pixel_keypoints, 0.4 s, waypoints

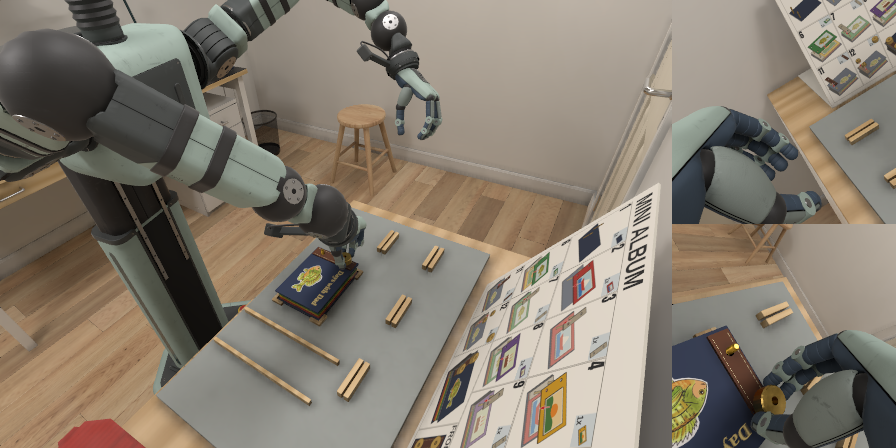R 15 58 684, 7 77 63, 34 -61 71, 18, tips 11 22 104, 20 52 105, 5 53 105, -8 36 47. L 148 -180 740, -16 94 31, -83 -30 48, 30, tips 13 -18 104, 18 -61 105, 3 -61 105, -11 -61 102. Base. Camera 534, -8 -77 -63

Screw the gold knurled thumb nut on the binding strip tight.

R504467499502551515514545484t504513496i498491497m500494497r500500500 L589263500562358502587366498t500500500i500500500m500500500r500500500 B500500500
